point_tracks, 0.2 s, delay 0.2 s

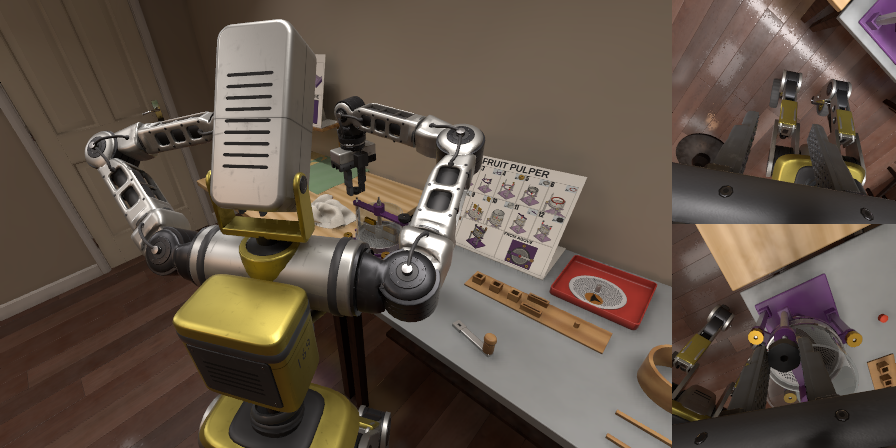R 54 -97 917, 10 84 54, 85 -35 39, 28. L -200 -35 801, 10 84 54, 93 11 -35, 48. Base. Camera 704, -10 -84 -54
0: (351.8, 145.8, 0.852)
1: (347.5, 190.6, 0.908)
2: (362.0, 185.1, 0.926)
10: (238.7, 161.4, 0.737)
11: (263.6, 209.7, 0.789)
12: (239.6, 207.0, 0.813)
base: (0.000, 0.000, 0.000)

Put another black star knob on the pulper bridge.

0: (352.5, 154.2, 0.865)
1: (352.4, 196.2, 0.925)
2: (358.4, 193.9, 0.933)
